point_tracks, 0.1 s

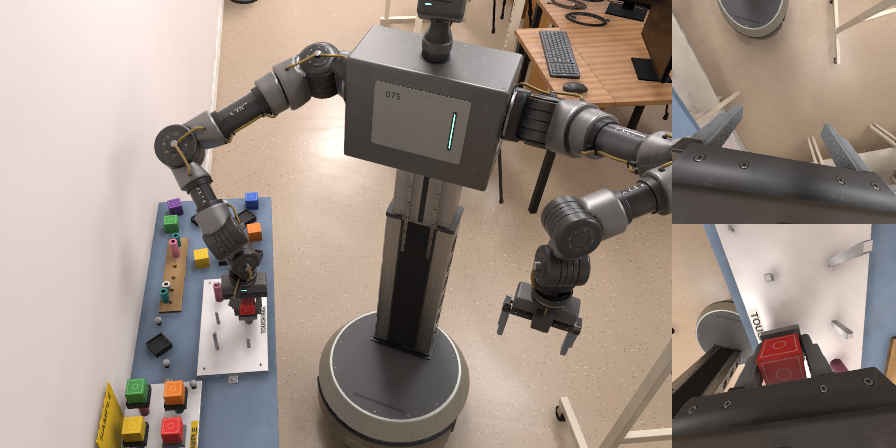R -231 223 1627, -1 72 70, -99 6 -8, 47. L 380 219 1201, -2 72 70, 93 27 -26, 110. Base. Camera 1359, 2 -72 -70
0: (242.7, 278.5, 1.543)
1: (259.7, 307.5, 1.629)
2: (233.9, 309.3, 1.624)
10: (547.4, 297.2, 1.118)
11: (566.0, 347.6, 1.185)
12: (498.2, 325.9, 1.218)
base: (0.000, 0.000, 0.000)

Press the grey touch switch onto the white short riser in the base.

0: (242.2, 279.8, 1.547)
1: (257.5, 308.8, 1.633)
2: (235.6, 310.3, 1.628)
10: (547.4, 297.1, 1.118)
11: (566.0, 347.5, 1.185)
12: (498.2, 325.9, 1.218)
